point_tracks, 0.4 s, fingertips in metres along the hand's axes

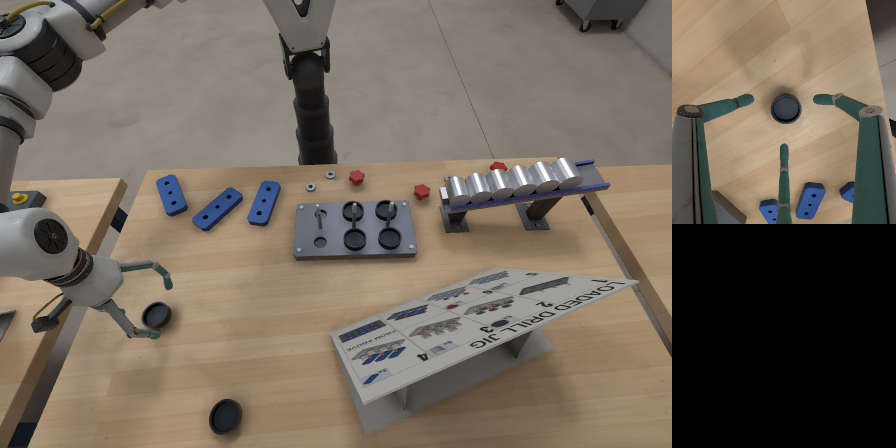R -392 180 635, 3 54 84, -55 -69 47, 102, tips 0 -58 199, 49 28 199, -50 29 199. Base. Camera 679, -3 -54 -84
0: (109.1, 288.5, 0.534)
1: (154.8, 334.5, 0.606)
2: (139.8, 286.1, 0.664)
3 thumb: (0.000, -0.058, 0.199)
4 index: (0.049, 0.028, 0.199)
5 middle: (-0.050, 0.029, 0.199)
base: (0.000, 0.000, 0.000)

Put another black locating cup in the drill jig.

0: (110.6, 288.8, 0.537)
1: (155.3, 333.7, 0.610)
2: (141.0, 287.4, 0.665)
3 thumb: (0.000, -0.054, 0.199)
4 index: (0.046, 0.027, 0.199)
5 middle: (-0.047, 0.027, 0.199)
